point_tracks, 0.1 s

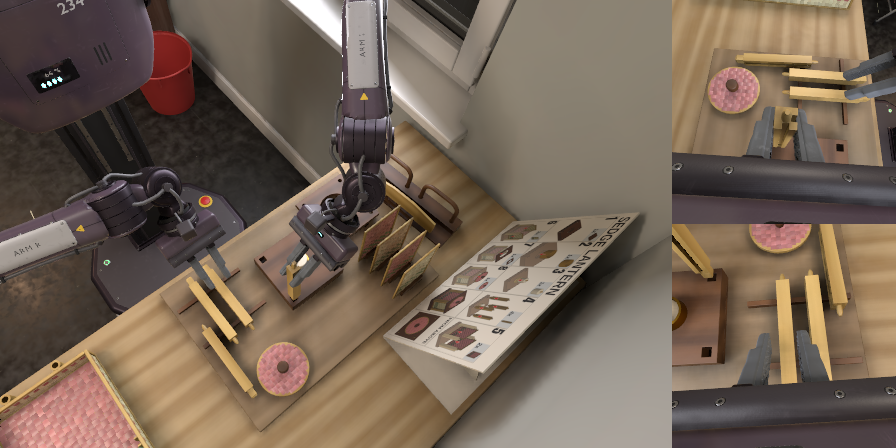R -229 102 903, 38 80 47, -75 56 -35, 25. L -77 89 824, -58 71 39, -64 -70 31, 17. Base. Camera 943, 7 -46 -89
0: (182.9, 226.3, 0.847)
1: (225.6, 268.9, 0.911)
2: (206.0, 282.9, 0.896)
10: (331.0, 225.2, 0.776)
11: (284.7, 265.8, 0.829)
12: (297.8, 281.5, 0.818)
base: (0.000, 0.000, 0.000)

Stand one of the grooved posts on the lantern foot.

0: (182.9, 226.3, 0.847)
1: (225.7, 268.9, 0.911)
2: (206.0, 282.9, 0.896)
10: (330.9, 226.3, 0.781)
11: (287.9, 270.2, 0.831)
12: (294.9, 278.6, 0.825)
